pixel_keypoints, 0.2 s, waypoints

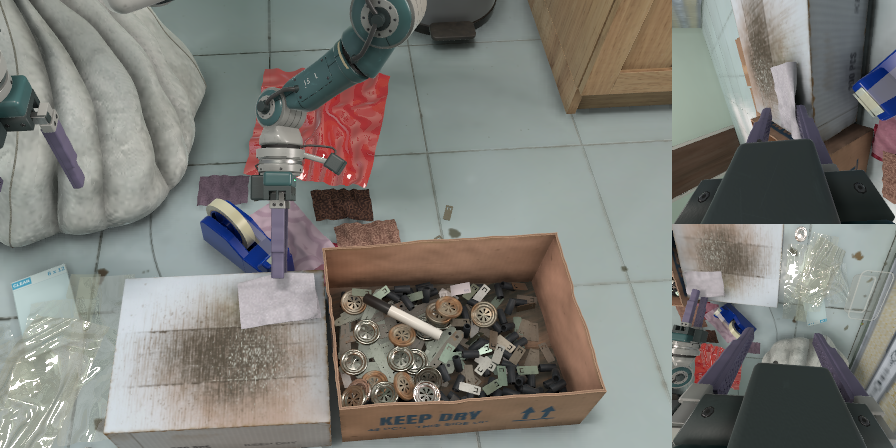R -337 -51 740, 1 55 84, -100 6 -3, 80. L -82 65 955, -1 100 2, 2 -2 100, 33. Camera 986, -1 -55 -84

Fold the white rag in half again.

R153319501 L448425492447545504439553500
